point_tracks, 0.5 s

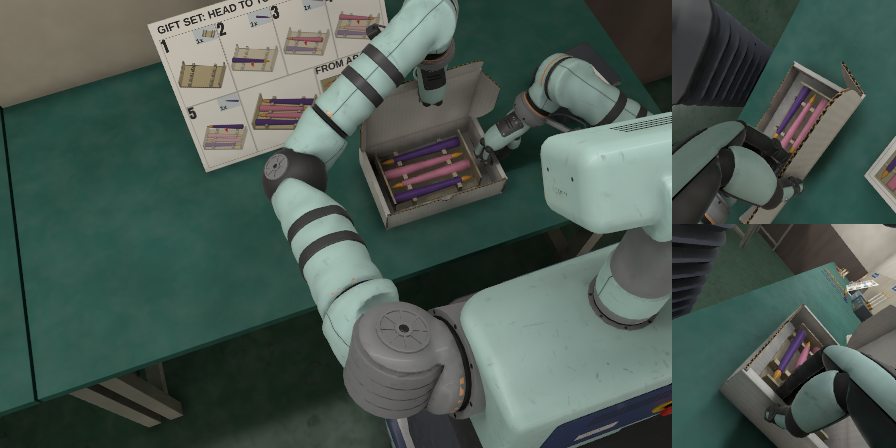R 294 -119 1163, 5 43 90, -95 30 -8, 4, tips 12 29 104, 14 46 105, 3 46 106. L 149 -234 1042, 6 -26 96, -27 -93 -24, 0, tips 14 -32 104, 21 -42 104, 4 -42 104. Base. Camera 1065, -5 -43 -90
0: (505.0, 122.0, 1.055)
1: (498.6, 157.2, 1.164)
2: (486.7, 160.9, 1.162)
3: (0.012, 0.029, 0.104)
4: (0.014, 0.046, 0.105)
5: (0.003, 0.046, 0.106)
10: (431.2, 86.8, 0.926)
11: (423.1, 77.0, 1.039)
12: (425.9, 88.9, 1.044)
13: (0.014, -0.032, 0.104)
14: (0.021, -0.042, 0.104)
15: (0.004, -0.042, 0.104)
base: (0.000, 0.000, 0.000)

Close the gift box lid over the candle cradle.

0: (504.7, 121.8, 1.055)
1: (497.5, 157.2, 1.164)
2: (487.5, 160.3, 1.162)
3: (0.016, 0.052, 0.093)
4: (0.017, 0.031, 0.098)
5: (0.004, 0.037, 0.101)
10: (437.1, 129.3, 0.958)
11: (424.2, 84.2, 1.040)
12: (425.1, 94.6, 1.054)
13: (0.016, -0.056, 0.092)
14: (0.017, -0.030, 0.097)
15: (0.004, -0.034, 0.100)
